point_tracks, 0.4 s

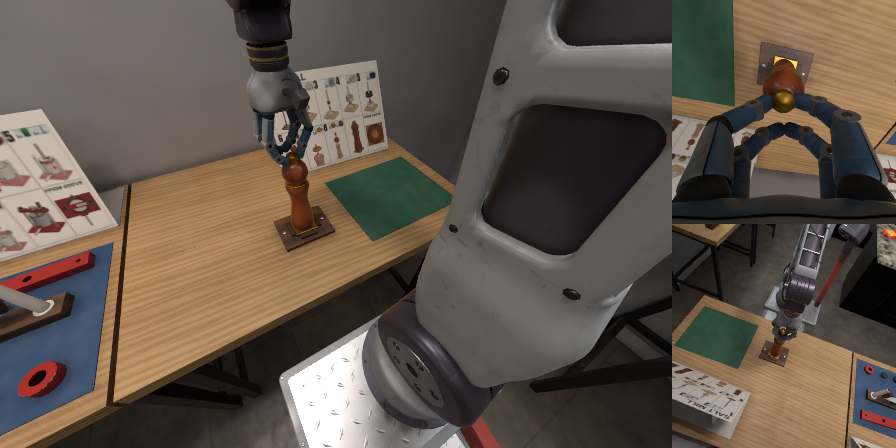R -102 -149 463, 0 65 76, -75 50 -43, 19, tips 18 -17 146, 18 17 146, -18 6 142, -18 -6 143. Camera 483, 0 -65 -76
0: (273.7, 86.0, 0.373)
1: (293.6, 147.4, 0.472)
2: (277.8, 154.3, 0.455)
3: (0.018, -0.017, 0.146)
4: (0.018, 0.017, 0.146)
5: (-0.018, 0.006, 0.142)
6: (-0.018, -0.006, 0.143)

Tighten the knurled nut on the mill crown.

0: (275.5, 86.3, 0.374)
1: (292.4, 149.2, 0.469)
2: (281.7, 152.4, 0.461)
3: (0.018, -0.002, 0.141)
4: (0.017, -0.003, 0.138)
5: (-0.018, -0.002, 0.138)
6: (-0.018, 0.002, 0.139)
